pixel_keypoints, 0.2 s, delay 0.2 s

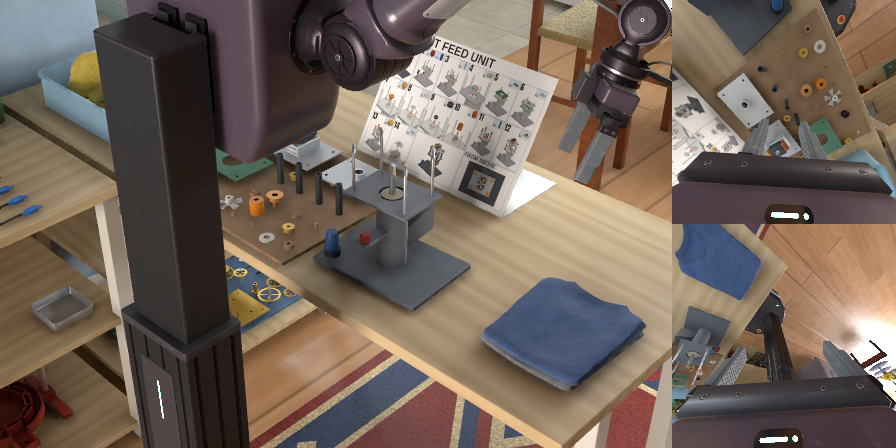R 333 -92 1412, -36 85 39, -2 41 -91, 110. L -67 -249 2041, 1 84 55, -100 6 -8, 43. Base. Camera 1914, -1 -83 -55

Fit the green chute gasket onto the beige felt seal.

R777284500728377500746425500 L433254539422337535450330541 B500500500
